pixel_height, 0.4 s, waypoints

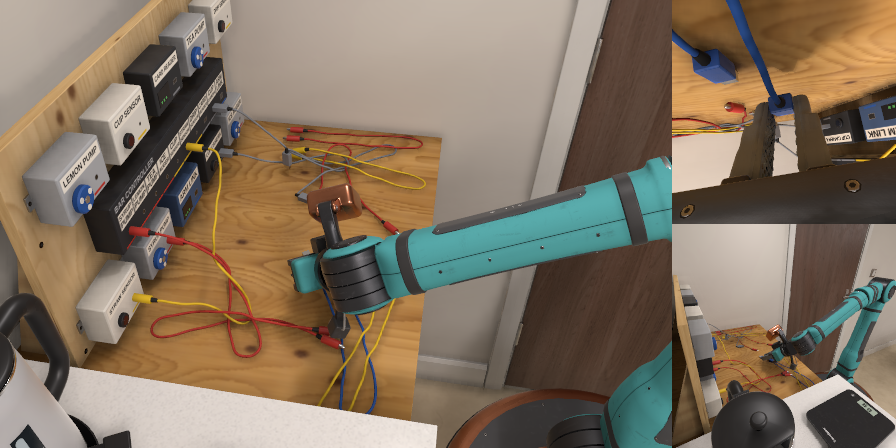R -42 693 725, -30 60 74, -92 0 -38, 16. Camera 738, -1 65 76, 100 1 0

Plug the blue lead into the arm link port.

R302235056500468500484
